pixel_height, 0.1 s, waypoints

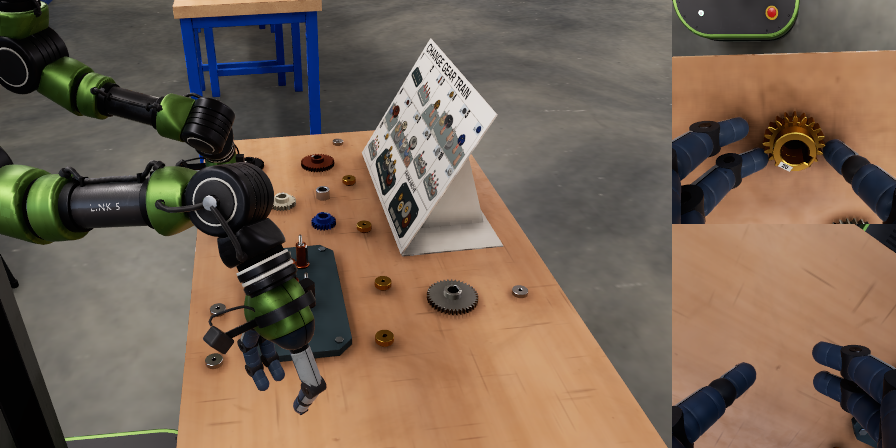R -71 571 551, 0 100 0, -67 0 74, 40, tips 0 -29 145, 12 28 147, -12 28 146. L -225 682 1113, 0 100 0, 0 0 100, 45, tips 0 37 145, 12 -33 146, -12 -18 147. Base. Camera 698, -1 53 85, 100 2 0

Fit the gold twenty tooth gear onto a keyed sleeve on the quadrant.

R284387127500500500501t500500500i500500500m500500500 L228216016500501501513t500501500i500496500m500476499 B500500500
